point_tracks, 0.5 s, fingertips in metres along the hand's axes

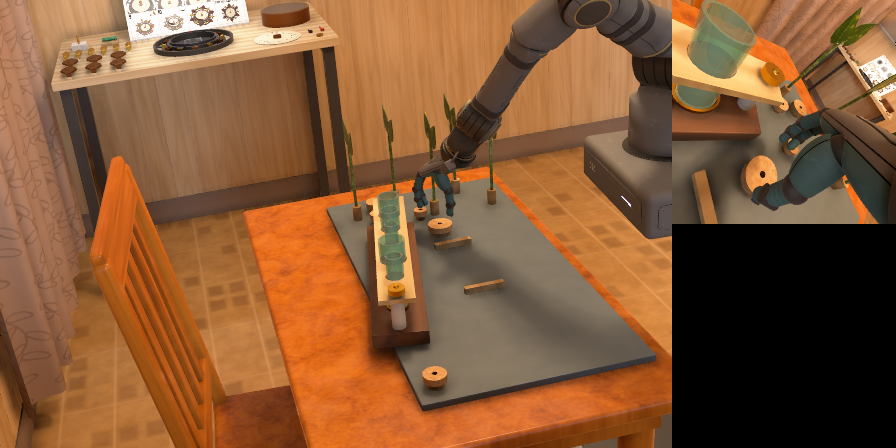R 188 -34 1804, 11 90 43, -68 -25 69, 57, tips 13 5 105, 18 74 105, 3 75 105. Base. Camera 845, -11 -89 -43
0: (430.1, 146.0, 1.753)
1: (450.0, 210.0, 1.778)
2: (419.3, 200.3, 1.831)
3 thumb: (0.013, 0.005, 0.105)
4 index: (0.018, 0.074, 0.105)
5 middle: (0.003, 0.075, 0.105)
base: (0.000, 0.000, 0.000)

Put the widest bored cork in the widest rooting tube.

0: (434.2, 163.8, 1.775)
1: (453.6, 226.8, 1.799)
2: (423.4, 216.5, 1.854)
5 middle: (0.003, 0.074, 0.105)
